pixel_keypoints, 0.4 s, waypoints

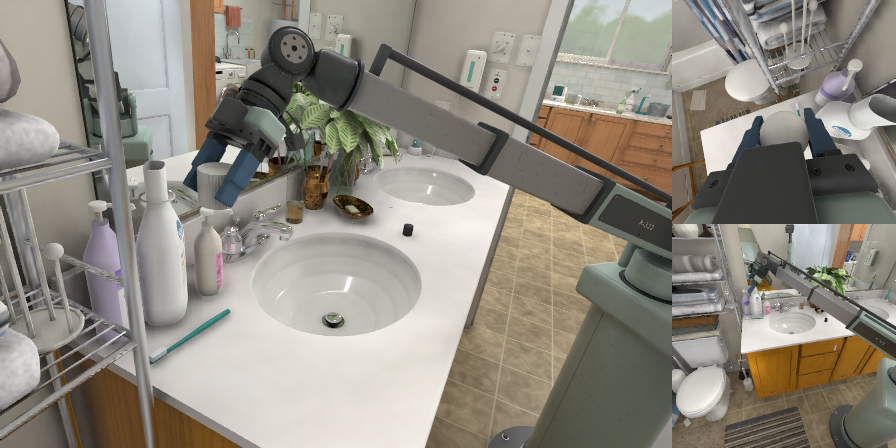R -169 -48 551, -46 88 -16, -80 -33 50, 55. Camera 480, 11 -90 -43

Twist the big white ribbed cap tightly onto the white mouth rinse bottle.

R371261530351375535316361509
